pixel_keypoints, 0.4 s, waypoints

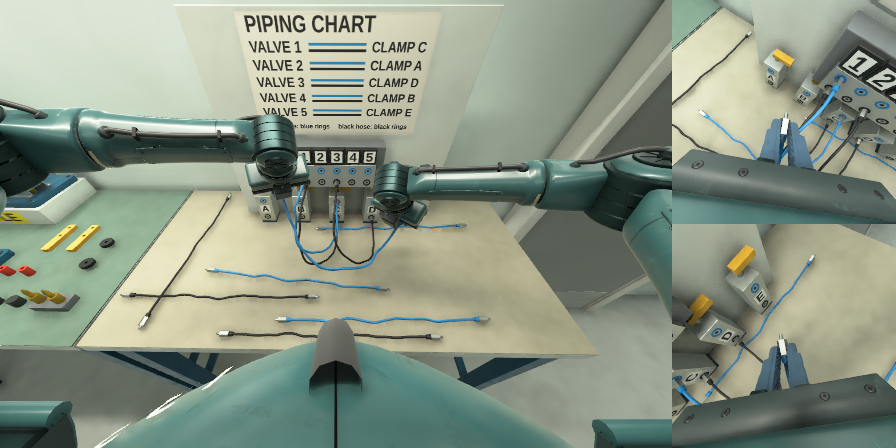R 175 -11 585, 36 28 89, 76 47 -45, 11. L -131 -78 527, -20 19 96, 94 -24 24, 11. Base. Head 0 45. Camera 567, 0 -71 -71

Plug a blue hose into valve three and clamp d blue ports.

R553464566544481561552483581 L480390553486425541478425553 B500500500 E500499
